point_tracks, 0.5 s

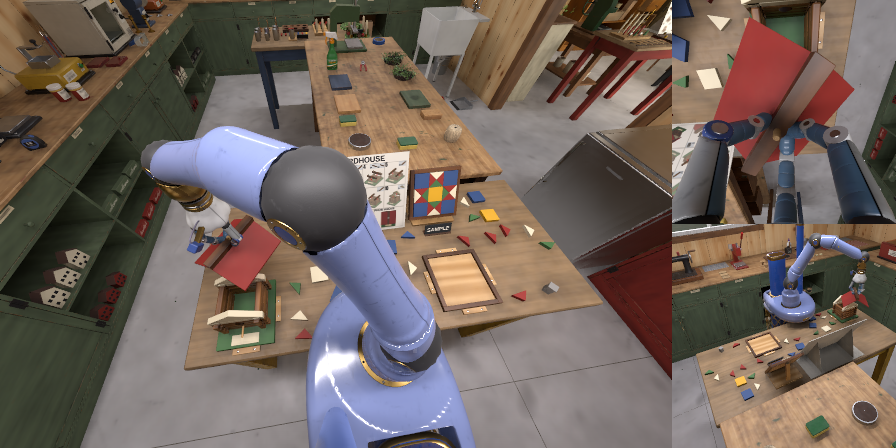R -286 38 590, -1 57 82, -90 -36 24, 13, tips 0 -24 146, 6 8 142, -6 8 142. Base. Head -8 55. Camera 769, 0 -57 -82
0: (204.7, 209.4, 0.491)
1: (231.2, 239.9, 0.586)
2: (221.3, 235.2, 0.594)
3: (0.000, -0.024, 0.146)
4: (0.006, 0.008, 0.142)
5: (-0.006, 0.008, 0.142)
base: (0.000, 0.000, 0.000)
head: (-0.140, 0.961)

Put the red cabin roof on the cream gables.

0: (202.3, 237.4, 0.483)
1: (231.4, 260.5, 0.583)
2: (217.8, 262.1, 0.580)
3: (0.000, 0.012, 0.123)
4: (0.002, -0.017, 0.131)
5: (-0.002, -0.016, 0.131)
head: (-0.141, 0.960)
